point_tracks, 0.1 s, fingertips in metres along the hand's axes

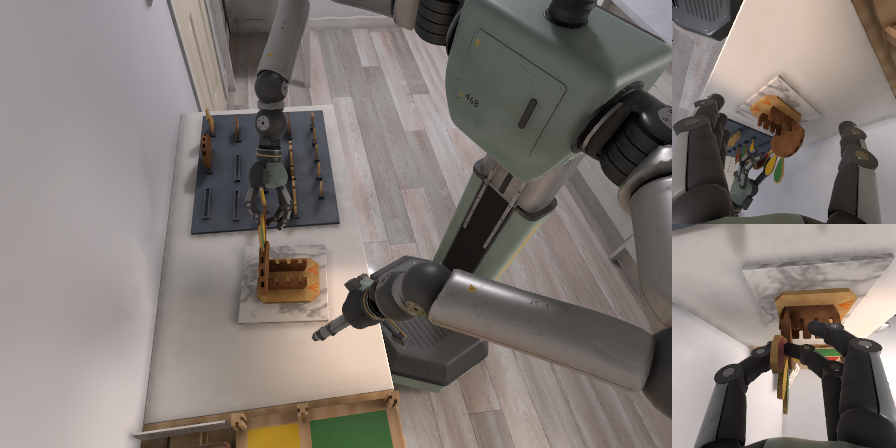R -173 -9 1001, -9 96 25, 99 7 10, 1, tips 0 -13 145, 23 35 147, 0 6 143, -23 34 147. L 18 175 824, -34 28 90, -69 57 -44, 126, tips 0 76 145, 23 -74 147, 0 -74 147, -23 -74 147. Base. Camera 954, 4 -58 -81
0: (267.4, 170.9, 0.971)
1: (260.8, 218.9, 1.000)
2: (269.3, 219.5, 1.002)
3 thumb: (0.000, -0.013, 0.145)
4 index: (0.023, 0.035, 0.147)
5 middle: (0.000, 0.006, 0.143)
6 ring: (-0.023, 0.034, 0.147)
10: (368.5, 302.8, 0.717)
11: (318.5, 333.8, 0.792)
12: (367.5, 286.1, 0.857)
13 thumb: (0.000, 0.076, 0.145)
14 index: (0.023, -0.074, 0.147)
15 middle: (0.000, -0.074, 0.147)
16 ring: (-0.023, -0.074, 0.147)
base: (0.000, 0.000, 0.000)

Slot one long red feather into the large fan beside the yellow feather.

0: (267.1, 172.4, 0.971)
1: (260.7, 220.5, 1.000)
2: (268.9, 221.0, 1.002)
3 thumb: (0.000, -0.006, 0.143)
5 middle: (0.000, -0.003, 0.139)
10: (368.4, 302.8, 0.717)
11: (318.5, 333.8, 0.792)
12: (367.4, 286.0, 0.857)
